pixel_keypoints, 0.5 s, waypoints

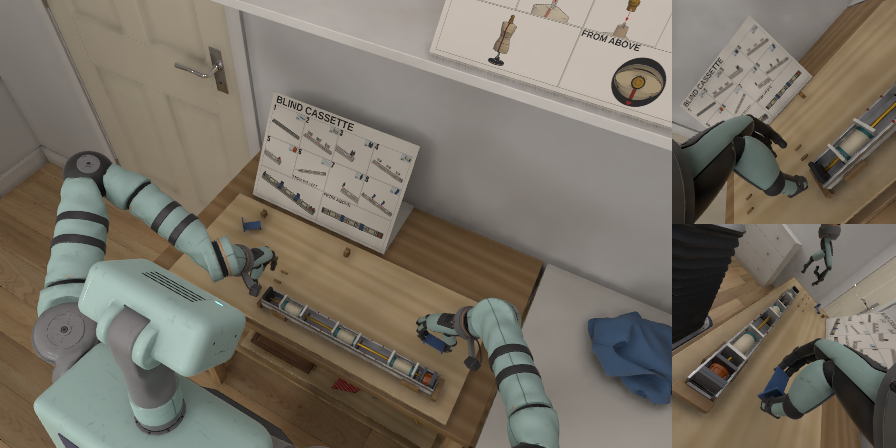R 212 252 1124, 4 63 77, -81 -43 39, 40, tips 13 13 104, 18 65 105, 4 66 105. L -160 118 1188, 1 63 78, -51 67 -54, 29, tips 12 -10 104, 12 -68 105, 5 -36 62. Base. Camera 1128, 0 -62 -78

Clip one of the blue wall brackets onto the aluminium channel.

R577634494587674504565675487t502524494i499484497m500490498 L422529500422590498436564501t500500500i500500500m500500500 B500500500
